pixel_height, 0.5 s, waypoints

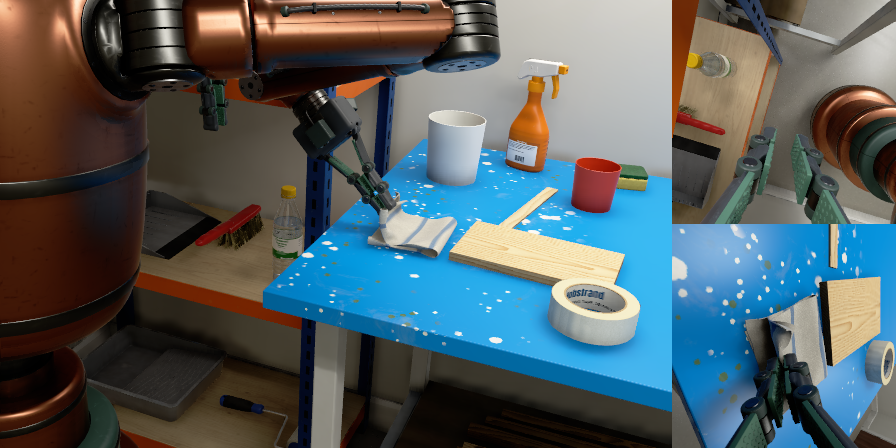R 98 476 1171, 63 71 -32, 69 -70 -20, 4. L -196 387 1319, 6 100 4, -35 5 -94, 20. Camera 522, 2 41 91, 100 -5 0

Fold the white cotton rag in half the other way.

R373209029500499497496 L214115135
